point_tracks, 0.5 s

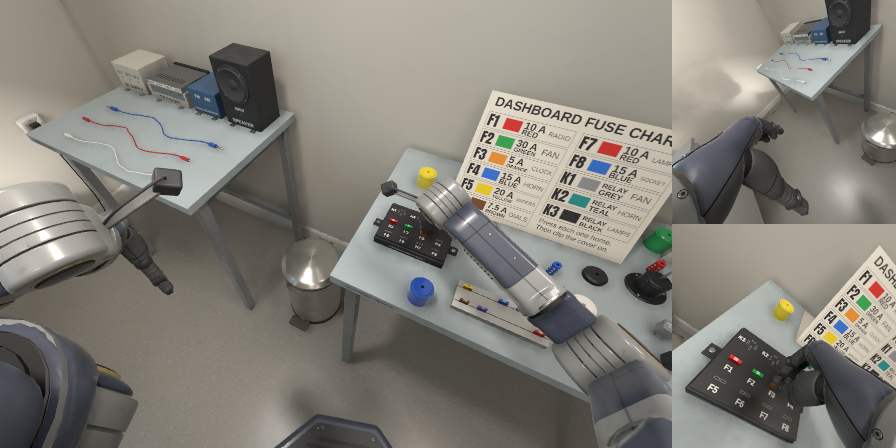R 217 12 731, 0 63 78, 47 -68 56, 0, tips 15 45 123, 24 51 125, 6 53 124, -10 41 60, -21 40 54. L -285 58 460, 7 58 81, 71 55 -45, 96, tips 15 12 123, 21 -106 124, 4 -106 125, -13 -107 122, -28 -104 102. Base. Camera 626, 0 -63 -77
0: (438.1, 192.5, 0.637)
1: (423.6, 230.7, 0.725)
2: (426.1, 224.9, 0.736)
3: (0.015, 0.045, 0.123)
4: (0.024, 0.051, 0.125)
5: (0.006, 0.053, 0.124)
6: (-0.010, 0.041, 0.060)
7: (-0.021, 0.040, 0.054)
10: (89.8, 213.4, 0.362)
11: (164.5, 285.5, 0.434)
12: (131.5, 239.1, 0.486)
13: (0.015, 0.012, 0.123)
14: (0.021, -0.106, 0.124)
15: (0.004, -0.106, 0.125)
16: (-0.013, -0.107, 0.122)
17: (-0.028, -0.104, 0.102)
base: (0.000, 0.000, 0.000)

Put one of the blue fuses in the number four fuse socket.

0: (469.8, 207.1, 0.589)
1: (449.4, 248.7, 0.672)
2: (453.3, 237.2, 0.692)
3: (0.015, 0.031, 0.125)
4: (0.024, 0.062, 0.126)
5: (0.007, 0.062, 0.126)
6: (-0.010, 0.041, 0.064)
7: (-0.022, 0.040, 0.058)
10: (89.9, 213.2, 0.362)
11: (164.7, 285.4, 0.434)
12: (131.6, 239.0, 0.486)
